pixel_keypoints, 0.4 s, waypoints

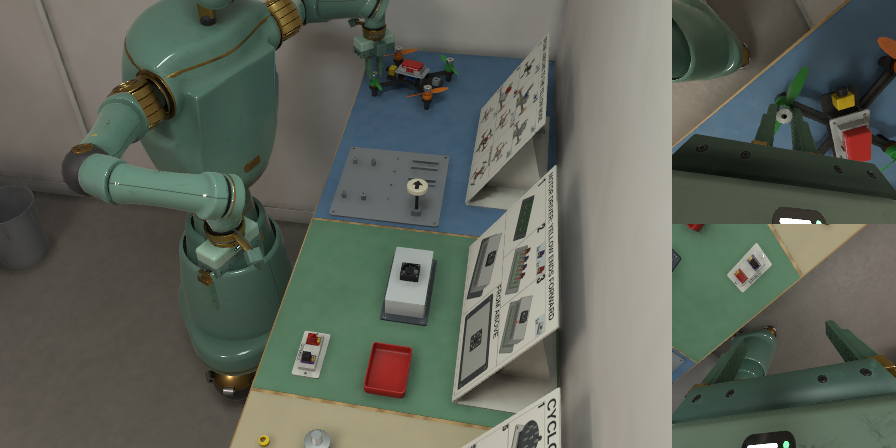R -182 107 1273, 4 73 68, -60 56 -56, 110. L 113 -445 2045, 4 73 68, 88 -35 32, 21. Base. Camera 2006, -4 -73 -68

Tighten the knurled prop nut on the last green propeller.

R391516500 L537218500545269501529277499 B500500500
